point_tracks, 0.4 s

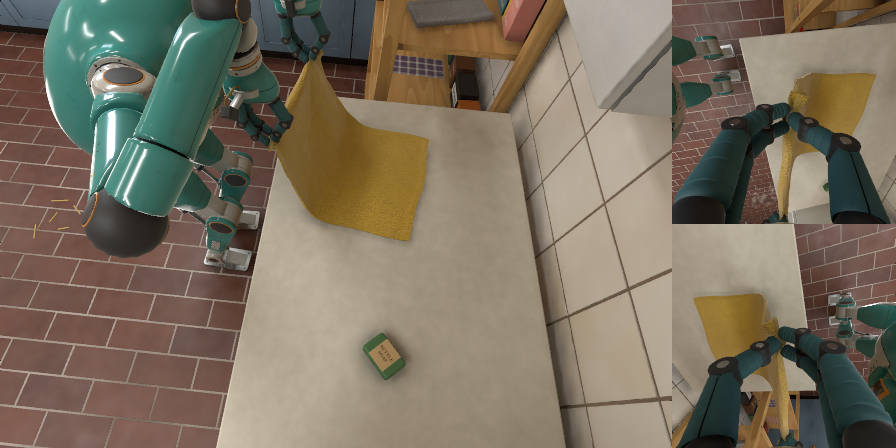R -122 -162 688, 11 50 86, -96 -17 22, 0, tips 0 -12 145, 12 2 146, -12 3 146. L -61 -360 799, 10 50 86, 96 17 -21, 0, tips 0 13 145, 12 -2 146, -12 -1 146. Camera 1598, 4 -47 -88
0: (247.6, 78.2, 0.585)
1: (272.8, 133.8, 0.686)
2: (262.6, 132.5, 0.690)
3: (0.000, -0.012, 0.145)
4: (0.012, 0.002, 0.146)
5: (-0.012, 0.003, 0.146)
10: (295.1, -7.2, 0.696)
11: (310.4, 51.7, 0.797)
12: (301.3, 51.0, 0.801)
13: (0.000, 0.013, 0.145)
14: (0.012, -0.002, 0.146)
15: (-0.012, -0.001, 0.146)

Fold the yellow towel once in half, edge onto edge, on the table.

3: (0.000, 0.009, 0.135)
4: (0.012, -0.013, 0.138)
5: (-0.012, -0.012, 0.138)
10: (295.2, -6.9, 0.696)
11: (310.5, 51.8, 0.797)
12: (301.4, 51.1, 0.801)
13: (0.000, -0.008, 0.135)
14: (0.012, 0.012, 0.139)
15: (-0.012, 0.014, 0.138)
